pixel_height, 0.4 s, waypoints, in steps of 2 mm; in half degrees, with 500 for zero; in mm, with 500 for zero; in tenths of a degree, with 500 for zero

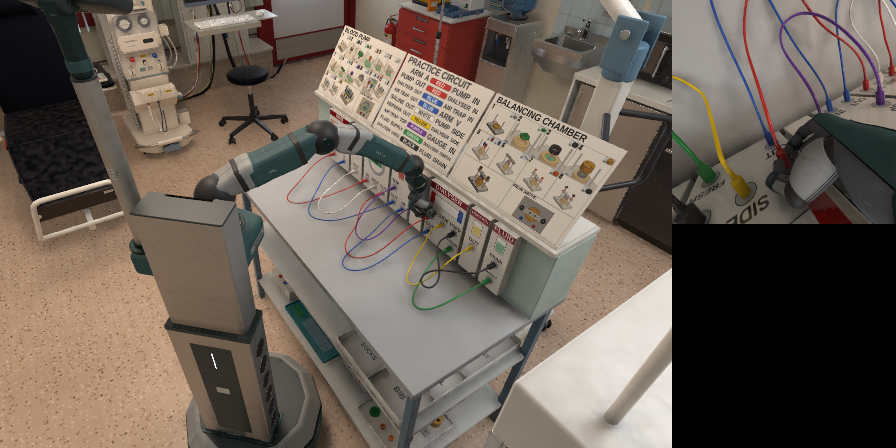R 342 995 1229, 72 64 -27, -42 70 57, 2, tips 22 35 105, 18 59 109, 6 45 63. Base. Camera 1978, 0 64 77, 100 0 0

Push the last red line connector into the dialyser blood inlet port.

R430218490501501500512t495492502i499508500m500500508 B500500500
